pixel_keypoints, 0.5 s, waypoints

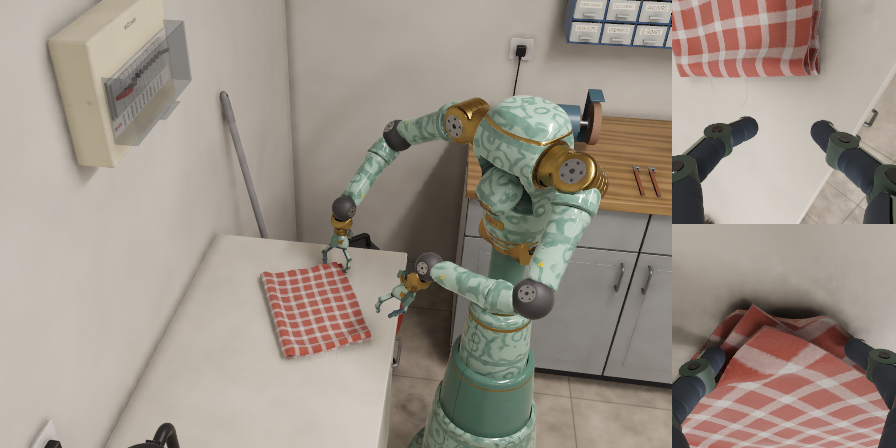R -2 118 1999, -14 93 33, 87 27 -40, 56, tips 0 -33 96, 0 33 97. L 118 212 1712, -56 66 50, 83 40 39, 24, tips 0 18 96, 0 -17 97. Camera 2169, -1 -81 -58

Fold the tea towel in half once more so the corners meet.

R504503501489557500508567502t500506500i500495500 L578584500t500500500i500500500
